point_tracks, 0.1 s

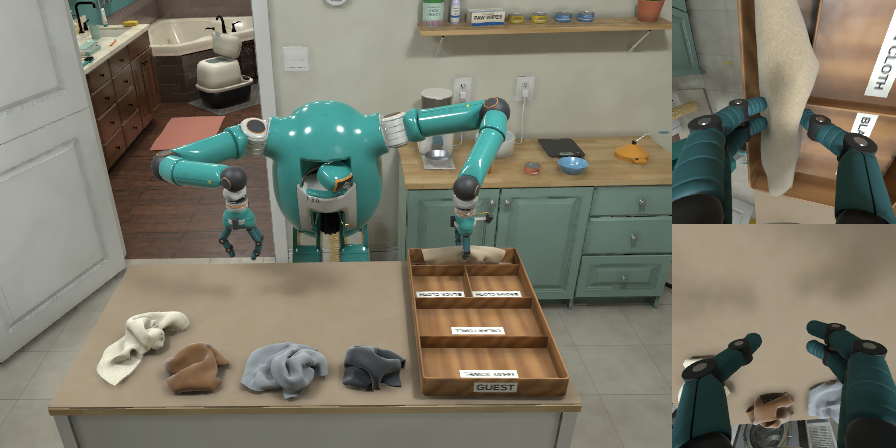R -268 83 1775, 3 87 48, 100 1 -9, 47, tips 0 -33 146, 12 31 147, -12 32 147. L 390 81 1876, 10 77 62, -1 63 -78, 30, tips 0 22 145, 12 -25 147, -12 -25 147. Base. Camera 1878, -3 -87 -48
0: (237.6, 215.2, 1.717)
1: (230.8, 251.5, 1.778)
2: (253.5, 252.0, 1.772)
3: (0.000, -0.033, 0.146)
4: (0.012, 0.031, 0.147)
5: (-0.012, 0.032, 0.147)
10: (463.7, 218.8, 1.801)
11: (463.9, 254.9, 1.857)
12: (461.3, 244.0, 1.896)
13: (0.000, 0.022, 0.145)
14: (0.012, -0.025, 0.147)
15: (-0.012, -0.025, 0.147)
base: (0.000, 0.000, 0.000)

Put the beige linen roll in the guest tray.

0: (237.6, 215.2, 1.717)
1: (230.7, 251.6, 1.778)
2: (253.6, 252.0, 1.772)
4: (0.012, 0.032, 0.147)
10: (462.9, 221.0, 1.811)
11: (462.7, 255.2, 1.871)
12: (460.9, 247.5, 1.899)
13: (0.000, 0.012, 0.142)
14: (0.012, -0.014, 0.144)
15: (-0.012, -0.013, 0.144)
